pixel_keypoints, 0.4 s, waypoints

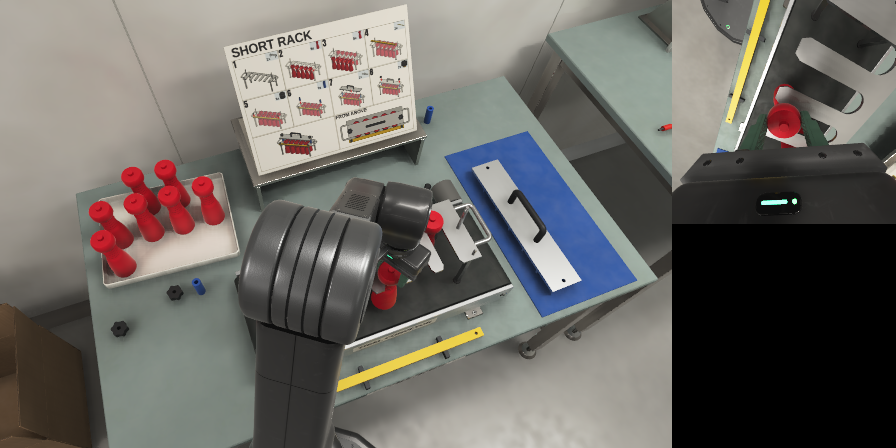R 105 92 934, -1 50 86, -77 -55 31, 48. Base. Camera 1082, 1 -50 -87

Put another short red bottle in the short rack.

R552497525556555524533530521 B500500500
